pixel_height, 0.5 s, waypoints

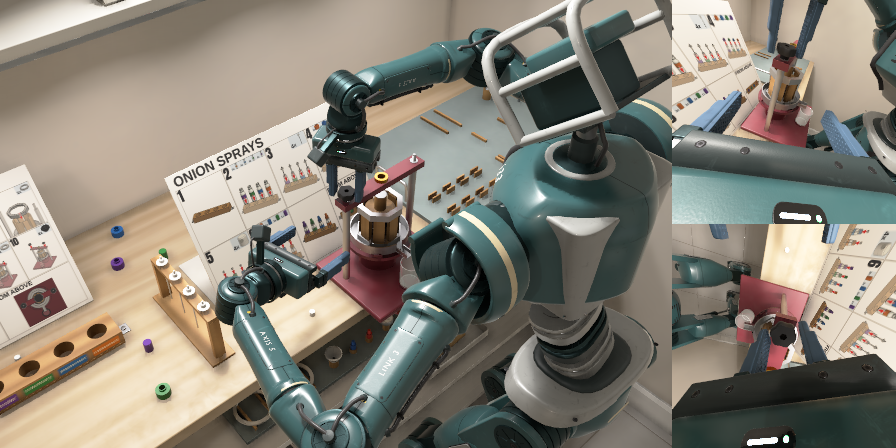R -5 809 989, -2 100 2, -93 -3 36, 39. L -60 854 893, 57 21 79, 81 0 -58, 109. Base. Camera 1057, -2 67 74, 100 3 0

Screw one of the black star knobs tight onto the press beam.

R345190248500500500492 L315245203 B500500500
